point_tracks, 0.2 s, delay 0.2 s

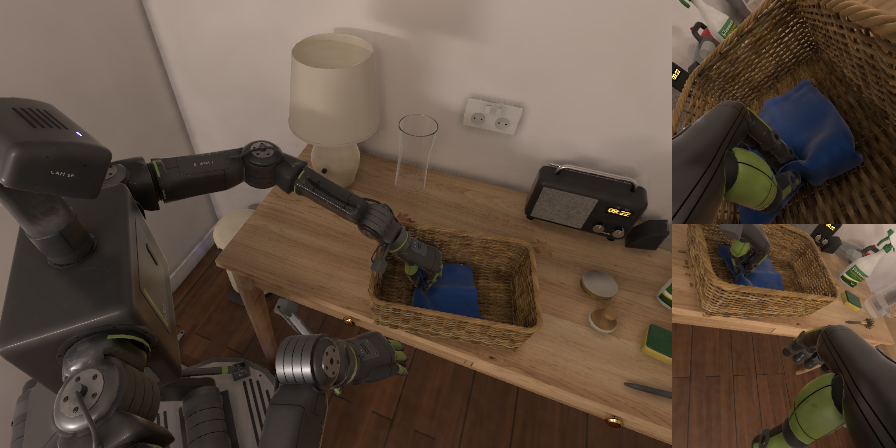R 49 254 695, 3 68 73, 84 -42 36, 89, tips 15 -5 124, 21 99 125, 4 99 125, -13 99 121, -28 98 105. L 215 146 974, 16 70 70, -96 -4 26, 0, tips 15 -33 123, 21 -47 125, 5 -48 126, -13 -47 121, -28 -49 109. Camera 863, -3 -68 -73
0: (365.5, 337.1, 0.608)
1: (337.1, 388.1, 0.675)
2: (388.5, 353.4, 0.715)
3: (0.015, -0.005, 0.124)
4: (0.021, 0.099, 0.125)
5: (0.004, 0.099, 0.125)
6: (-0.013, 0.099, 0.121)
7: (-0.028, 0.098, 0.105)
10: (423.5, 251.3, 0.890)
11: (419.7, 283.1, 0.977)
12: (428.1, 283.8, 0.972)
13: (0.015, -0.033, 0.123)
14: (0.021, -0.047, 0.125)
15: (0.005, -0.048, 0.126)
16: (-0.013, -0.047, 0.121)
17: (-0.028, -0.049, 0.109)

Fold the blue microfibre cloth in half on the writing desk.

0: (365.4, 337.1, 0.607)
1: (337.2, 388.1, 0.675)
2: (388.4, 353.5, 0.714)
4: (0.021, 0.098, 0.126)
6: (-0.013, 0.100, 0.121)
7: (-0.028, 0.099, 0.106)
10: (432.7, 237.9, 0.853)
11: (430.8, 272.4, 0.938)
12: (439.7, 272.7, 0.932)
13: (0.021, -0.070, 0.104)
14: (0.018, -0.026, 0.113)
15: (0.005, -0.036, 0.119)
16: (-0.013, -0.048, 0.122)
